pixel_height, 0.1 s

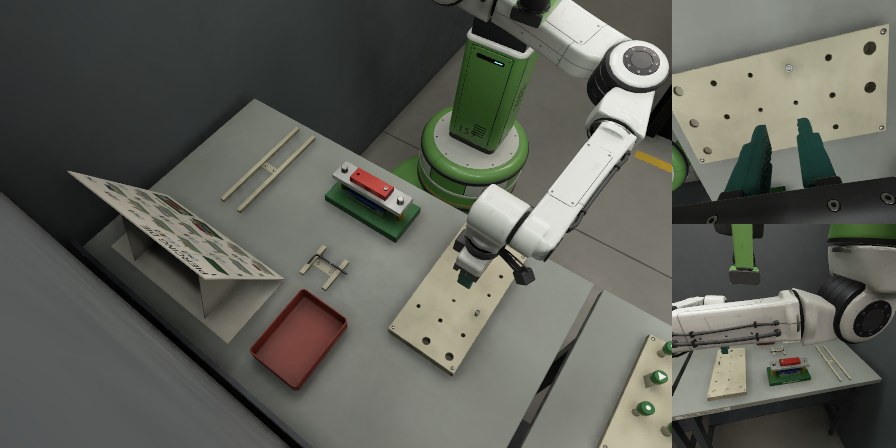R 215 855 405, 0 100 1, -64 0 -77, 28. Base. Camera 993, -5 85 53, 100 6 0

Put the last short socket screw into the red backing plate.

R479293114499497500500 B500500500
